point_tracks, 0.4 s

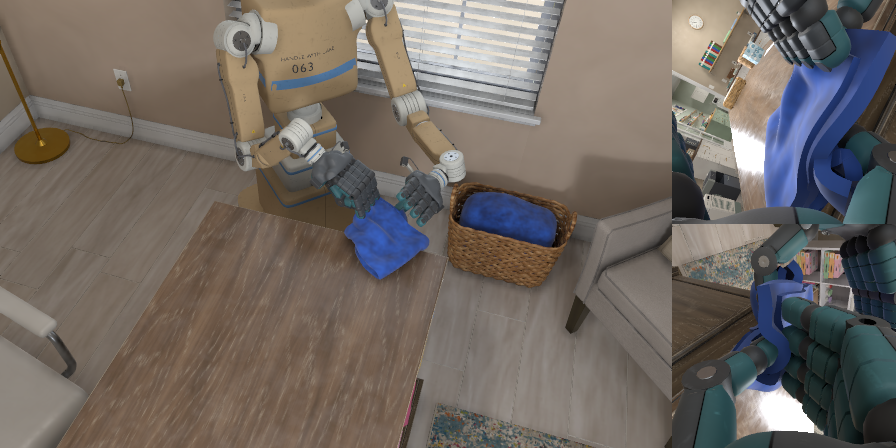R 77 -59 1801, 71 70 14, 50 -35 -79, 0, tips 0 -16 181, 43 8 184, 14 8 184, -14 8 184, -43 8 184. L 158 -15 1790, -70 59 -40, -34 21 92, 146, tips 0 56 180, 43 -116 171, 14 -116 171, -14 -116 171, -43 -116 171. Camera 2145, 0 -68 -73
0: (332.2, 171.8, 1.784)
1: (360.5, 203.3, 1.809)
2: (364.3, 200.6, 1.793)
3: (0.000, -0.016, 0.181)
4: (0.043, 0.008, 0.184)
5: (0.014, 0.008, 0.184)
6: (-0.014, 0.008, 0.184)
7: (-0.043, 0.008, 0.184)
10: (419.7, 193.1, 1.838)
11: (379.6, 223.8, 1.866)
12: (404.8, 211.0, 1.714)
13: (0.000, 0.056, 0.180)
14: (0.043, -0.116, 0.171)
15: (0.014, -0.116, 0.171)
16: (-0.014, -0.116, 0.171)
17: (-0.043, -0.116, 0.171)

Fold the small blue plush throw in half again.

0: (330.0, 172.2, 1.785)
1: (363.0, 200.2, 1.790)
2: (365.8, 196.4, 1.774)
3: (0.000, 0.001, 0.175)
4: (0.043, 0.002, 0.181)
5: (0.014, 0.002, 0.181)
6: (-0.014, 0.002, 0.181)
7: (-0.043, 0.002, 0.181)
10: (419.7, 193.1, 1.838)
11: (379.6, 223.8, 1.866)
12: (404.7, 211.0, 1.714)
14: (0.043, -0.116, 0.172)
15: (0.014, -0.116, 0.172)
16: (-0.014, -0.116, 0.172)
17: (-0.043, -0.116, 0.172)
